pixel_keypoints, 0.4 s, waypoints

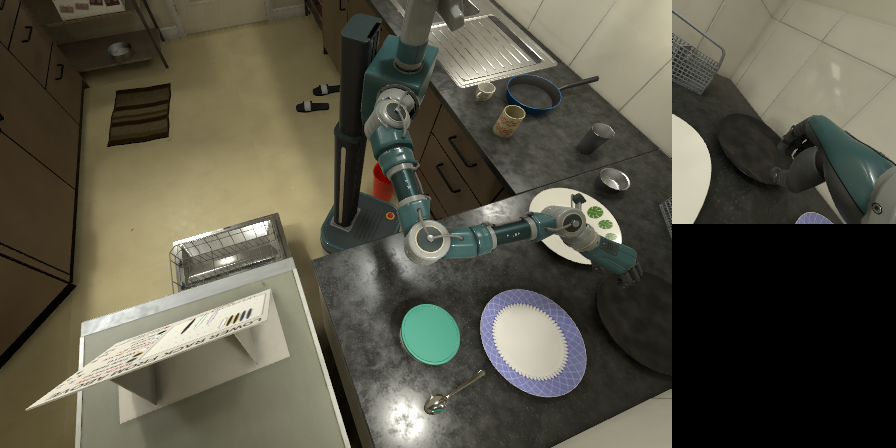R 701 123 788, 44 65 62, 74 14 -66, 25, tips 15 27 125, 21 66 126, 4 67 125, -12 67 121, -27 70 109. Base. Camera 1729, 1 -48 -88

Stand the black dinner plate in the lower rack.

R752556617744591596769596588t500500500m499501500l500500500 B500500500
